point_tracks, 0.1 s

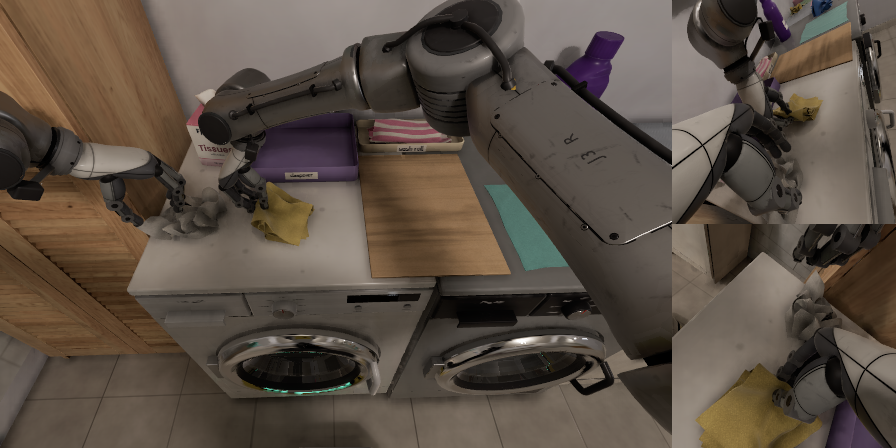R -159 -41 692, 41 60 69, -91 26 31, 0, tips 18 46 132, 24 60 135, 7 61 134, -11 57 132. L -313 -22 566, 0 65 76, -79 47 -41, 49, tips 13 -19 134, 25 -83 136, 7 -83 135, -11 -84 131. Base. Head 0 49. Camera 551, 0 -66 -75
0: (224.1, 162.9, 0.610)
1: (264.2, 202.6, 0.689)
2: (256.3, 205.3, 0.695)
3: (0.018, 0.046, 0.132)
4: (0.024, 0.060, 0.135)
5: (0.007, 0.061, 0.134)
6: (-0.011, 0.057, 0.132)
10: (121.2, 154.3, 0.475)
11: (134.9, 219.5, 0.552)
12: (174.7, 201.8, 0.580)
13: (0.013, -0.019, 0.134)
14: (0.025, -0.083, 0.136)
15: (0.007, -0.083, 0.135)
16: (-0.011, -0.084, 0.131)
base: (0.000, 0.000, 0.000)
head: (0.000, 0.851)

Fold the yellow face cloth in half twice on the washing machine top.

0: (217.3, 168.0, 0.618)
1: (259.4, 205.9, 0.696)
2: (251.7, 208.8, 0.703)
3: (0.019, 0.058, 0.127)
4: (0.023, 0.051, 0.131)
5: (0.007, 0.059, 0.133)
6: (-0.011, 0.058, 0.132)
10: (121.2, 154.4, 0.475)
11: (134.9, 219.7, 0.552)
12: (174.9, 201.8, 0.580)
